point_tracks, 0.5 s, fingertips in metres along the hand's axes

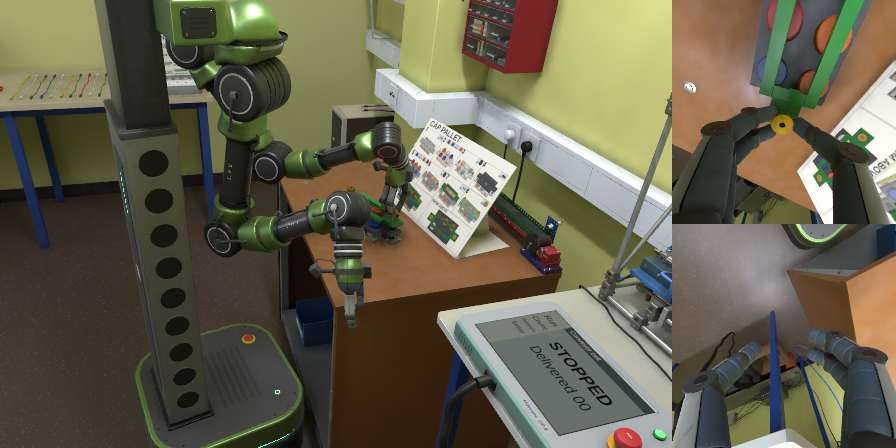R 39 193 1163, 10 82 57, 10 -57 81, 50, tips 0 -34 146, 12 33 146, -12 33 146. L 168 -41 1517, -6 88 48, 68 -31 66, 15, tips 0 17 144, 12 -16 146, -12 -15 146. Base. Camera 826, 4 -86 -50
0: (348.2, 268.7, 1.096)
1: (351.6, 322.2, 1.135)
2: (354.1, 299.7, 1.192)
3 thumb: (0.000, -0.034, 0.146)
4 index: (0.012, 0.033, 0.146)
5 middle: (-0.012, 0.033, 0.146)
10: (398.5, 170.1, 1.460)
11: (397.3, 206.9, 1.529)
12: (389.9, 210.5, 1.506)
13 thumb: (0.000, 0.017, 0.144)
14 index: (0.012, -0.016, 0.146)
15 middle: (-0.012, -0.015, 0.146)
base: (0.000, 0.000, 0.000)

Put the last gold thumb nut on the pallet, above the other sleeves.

0: (348.2, 268.8, 1.096)
1: (351.6, 322.2, 1.135)
2: (354.1, 299.7, 1.192)
10: (397.8, 174.2, 1.467)
11: (395.2, 211.4, 1.531)
12: (390.8, 213.5, 1.518)
13 thumb: (0.000, 0.005, 0.140)
14 index: (0.012, -0.002, 0.140)
15 middle: (-0.012, -0.007, 0.142)
